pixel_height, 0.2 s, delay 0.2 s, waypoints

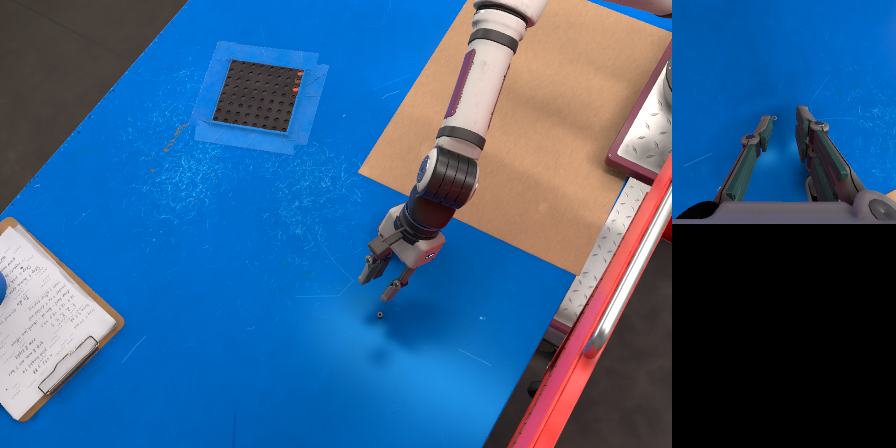R 13 1236 517, -37 90 -24, -59 -3 81, 30. Camera 1335, -4 89 45, 100 5 0

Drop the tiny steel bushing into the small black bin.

R380288080500494496500
